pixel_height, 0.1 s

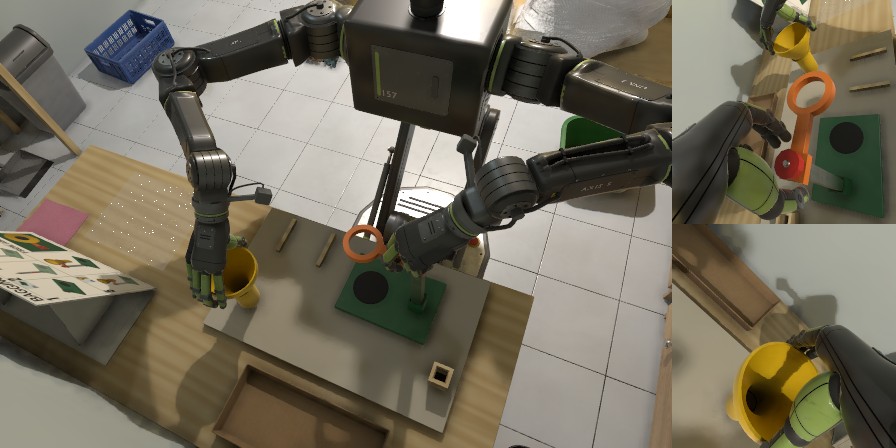R -307 800 379, 0 100 -1, -25 -1 -97, 96, tips 15 -22 118, 21 110 122, 4 111 123, -12 112 119, -28 108 99. L 51 706 345, 0 100 0, 99 0 14, 54, tips 16 -12 124, 23 -81 126, 6 -81 125, -10 -40 60, -22 -40 55. Base. Camera 947, -11 85 51, 99 12 0

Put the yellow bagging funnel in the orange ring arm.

R230273147t500504501i500497501m500495503r500494503l500494504 L417258242500500500499t500500500i500500500m501500500r500500502l501501504 B500500500
